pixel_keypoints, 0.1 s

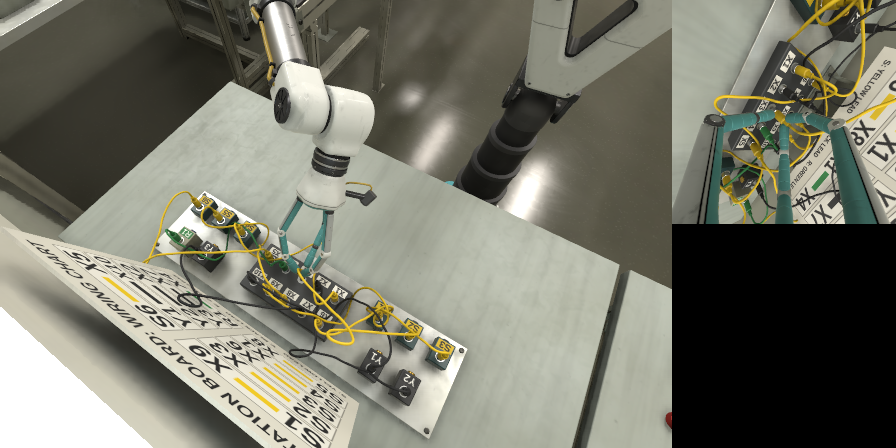R -66 84 629, -26 85 45, -42 32 -85, 15, tips 0 -22 199, 8 4 200, -8 5 200. Base. Camera 688, -2 -46 -89

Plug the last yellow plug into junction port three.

R480483504468561494462568514t500500500i489499496m511498496 B500500500
